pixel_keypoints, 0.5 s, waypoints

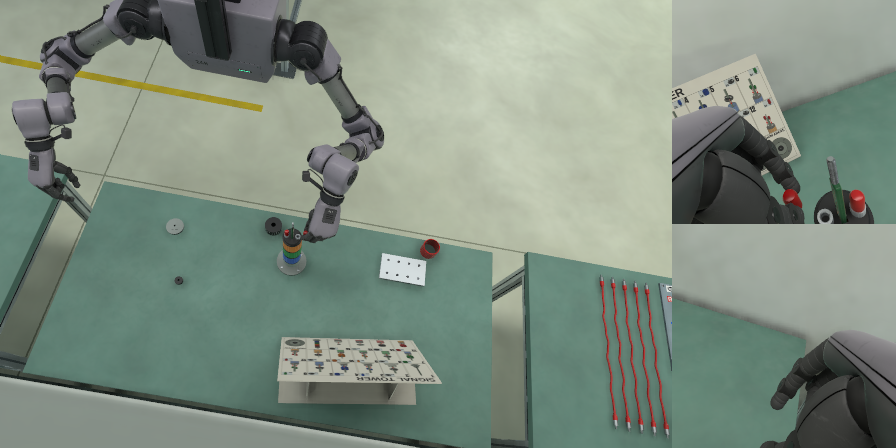R -734 -92 1248, 23 45 87, -29 88 -38, 15, tips 15 26 125, 22 68 126, 5 43 74, -11 40 66, -27 37 59. L -82 26 1270, -40 34 85, 6 -92 39, 0, tips 14 -35 125, 21 -58 126, 5 -43 69, -12 -41 61, -27 -39 55. Base. Camera 1452, 10 -40 -91

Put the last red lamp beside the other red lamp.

R202414500239443499234455501t500500500i500499500m500500500r500500499l500500500 L478489513463508511463514513t501493498i500506498m500500500r500500500l500500500
